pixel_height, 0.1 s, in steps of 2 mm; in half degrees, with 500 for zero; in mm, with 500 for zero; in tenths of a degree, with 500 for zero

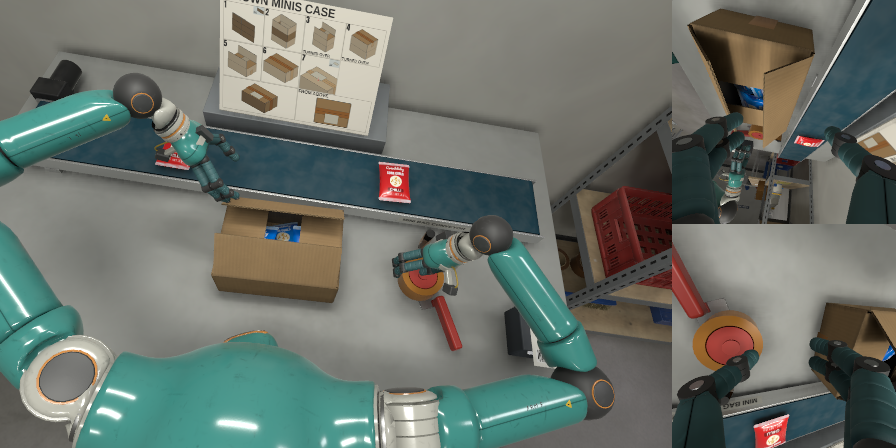R 267 815 316, -34 94 6, -94 -33 -8, 55, tips 0 -37 146, 12 36 147, -12 35 147. L -140 709 471, 55 83 -6, -4 9 100, 90, tips 0 54 146, 12 -53 147, -12 -52 147. Base. Camera 1745, 10 88 46, 99 -11 0

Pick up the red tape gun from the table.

R422277458503492488501t500500500i500500500m500500500 L230174517500500500501t500500500i500500500m500500500 B500500500
